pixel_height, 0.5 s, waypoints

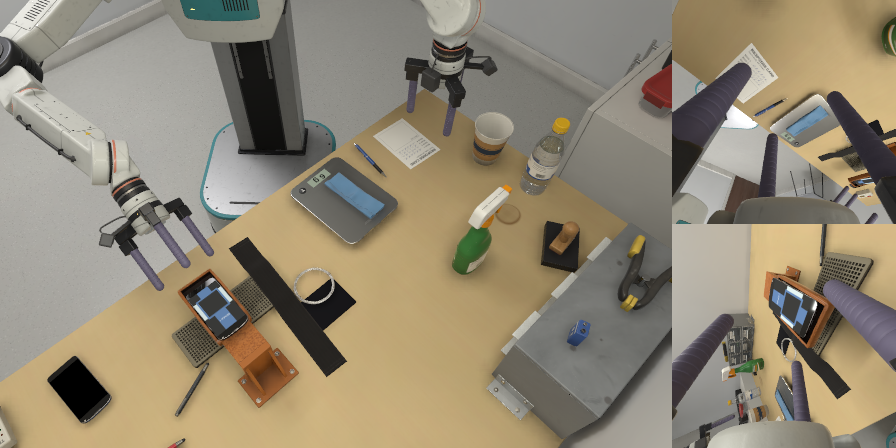R -316 829 460, 57 49 -66, -82 43 -38, 116. L 195 772 799, 0 100 0, 25 0 -97, 100. Camera 980, -3 83 55, 100 3 0

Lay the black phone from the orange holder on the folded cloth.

R185267152531514506472 L436112208
